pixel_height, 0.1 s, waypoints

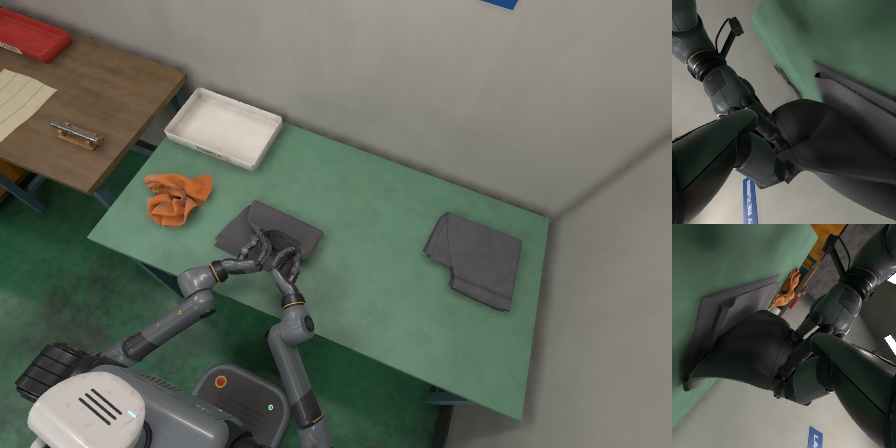R -47 1019 394, 38 5 92, -92 0 38, 0, tips 15 37 125, 24 52 125, 6 52 127, -13 48 121. L -146 1026 432, 37 6 93, -93 -1 37, 5, tips 16 -33 124, 24 -55 125, 6 -55 125, -13 -48 121. Base. Camera 1162, 7 90 44, 100 -8 0

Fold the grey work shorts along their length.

R292256136502500499500t506534485i499482492m500487493r500500500 L260244128502500500495t504469487i499518492m500511495r500498500 B501500500
